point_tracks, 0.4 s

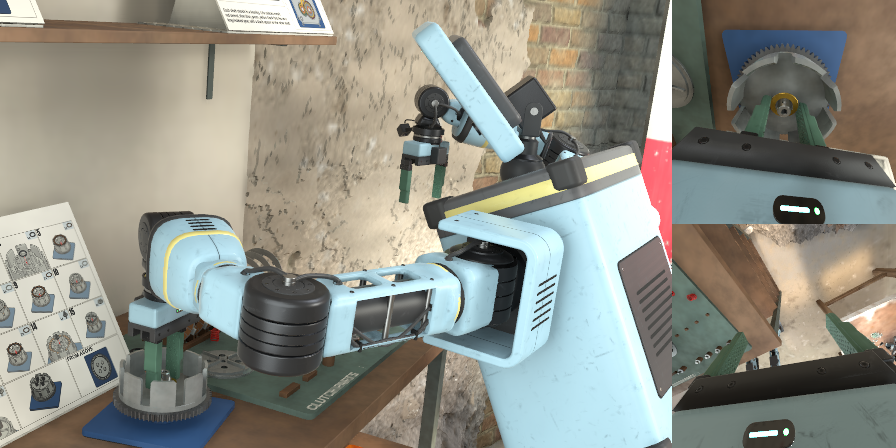R 189 -64 1941, -9 97 24, 67 -12 73, 110. L -249 218 1260, -9 97 24, -43 18 -89, 36. Base. Camera 602, 9 -97 -24
0: (426.1, 140.6, 1.913)
1: (402.0, 196.8, 1.893)
2: (437.0, 191.4, 1.988)
10: (165.5, 295.5, 1.231)
11: (150.2, 381.0, 1.235)
12: (173.7, 368.0, 1.285)
base: (0.000, 0.000, 0.000)

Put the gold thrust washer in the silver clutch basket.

0: (425.9, 140.6, 1.913)
1: (401.7, 196.8, 1.893)
2: (436.8, 191.5, 1.989)
10: (164.9, 298.8, 1.233)
11: (157.0, 380.0, 1.252)
12: (165.8, 375.0, 1.270)
